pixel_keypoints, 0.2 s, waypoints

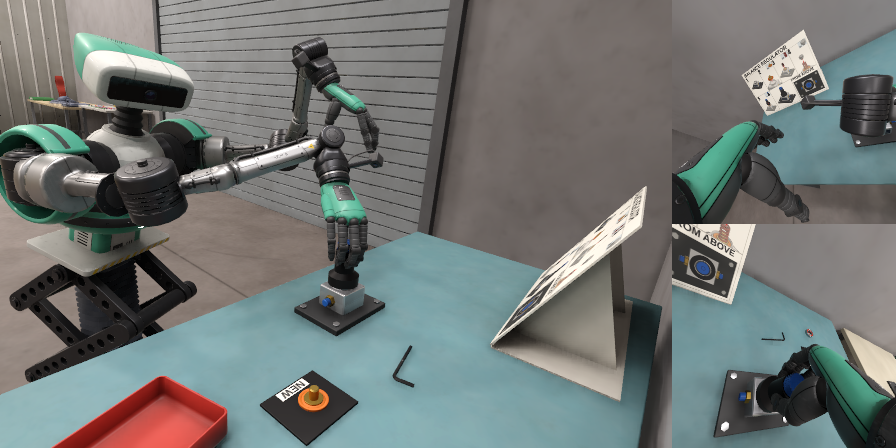R 23 60 746, -7 95 30, 37 31 -88, 26, tips 17 30 123, 21 69 125, 4 73 125, -13 66 122, -27 68 109. L 23 -182 902, -7 95 31, -95 -16 27, 96, tips 15 12 123, 21 -106 124, 4 -106 125, -13 -107 122, -28 -104 102. Camera 399, 7 -95 -31

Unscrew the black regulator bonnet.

R515453500506541491515550510t501530487i499480494m501485496r500499500l500500500 L513299500
